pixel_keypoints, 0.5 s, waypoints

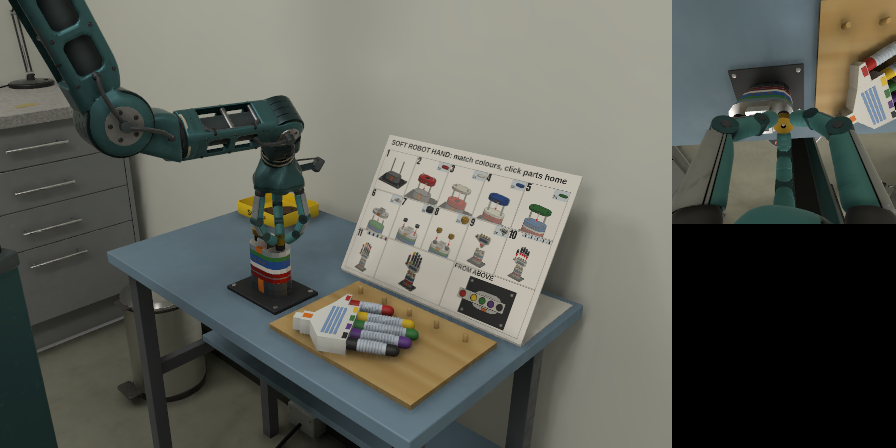R -103 21 1165, 0 93 38, 17 37 -91, 18, tips 0 -17 151, 14 8 151, -16 9 152. Base. Camera 590, -1 -93 -38

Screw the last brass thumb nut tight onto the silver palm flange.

R441423501444510495443518506t500517491i478487485m524484484 B500500500
